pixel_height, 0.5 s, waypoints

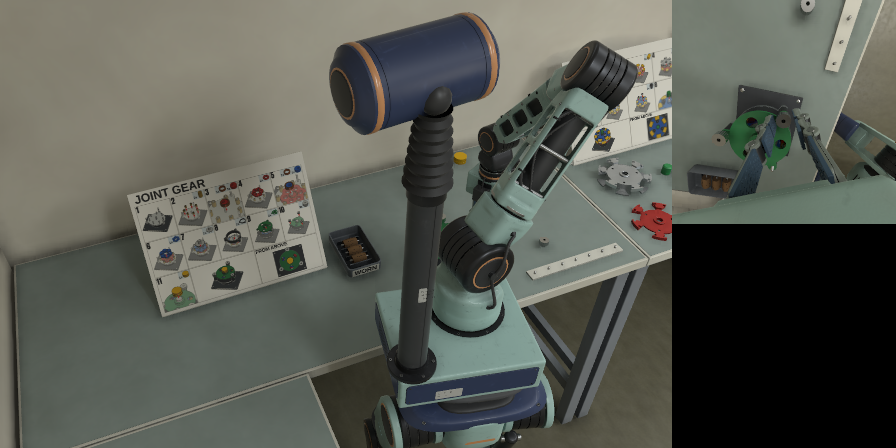R 330 1113 1188, 0 100 1, 74 0 -67, 32. Base. Camera 1224, -2 67 74, 100 2 0

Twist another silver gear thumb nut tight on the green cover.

R482232112500500500480 B500500500
